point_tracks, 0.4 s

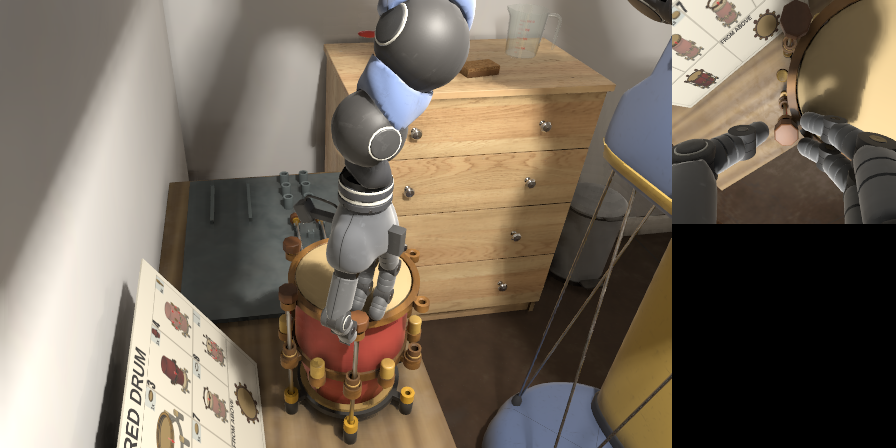R 28 117 712, -2 81 59, 48 -51 72, 32, tips 0 -28 177, 15 27 178, -15 27 178. Base. Camera 782, 3 -81 -58
0: (361.3, 240.4, 0.642)
1: (347.3, 327.6, 0.693)
2: (365.5, 302.2, 0.730)
3: (0.000, -0.028, 0.177)
4: (0.015, 0.027, 0.178)
5: (-0.015, 0.027, 0.178)
base: (0.000, 0.000, 0.000)

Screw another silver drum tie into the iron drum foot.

0: (364.2, 241.0, 0.640)
1: (367.0, 329.5, 0.691)
2: (350.7, 302.1, 0.730)
5: (-0.015, 0.026, 0.178)
